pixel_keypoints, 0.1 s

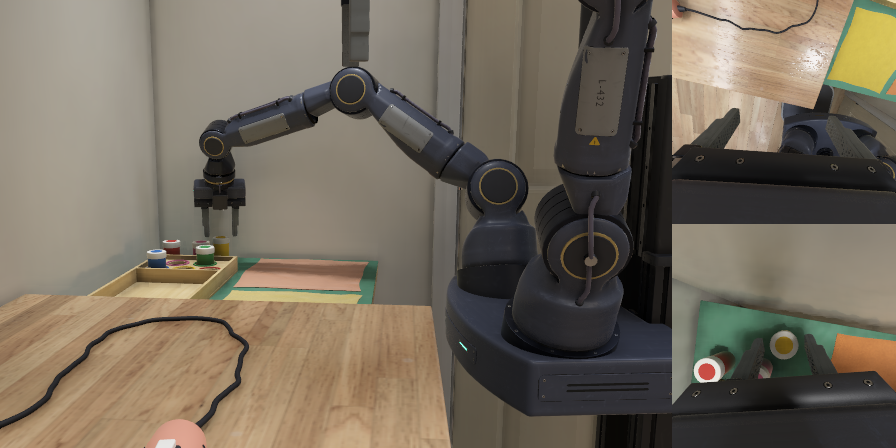R -262 14 1571, -6 87 50, 99 -3 16, 51. L 22 -199 805, 0 98 18, -5 -17 98, 110. Base. Camera 362, 0 -98 -17

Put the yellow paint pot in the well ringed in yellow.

R383449502367519502401517502 L518111500513250500522239500 B500500500
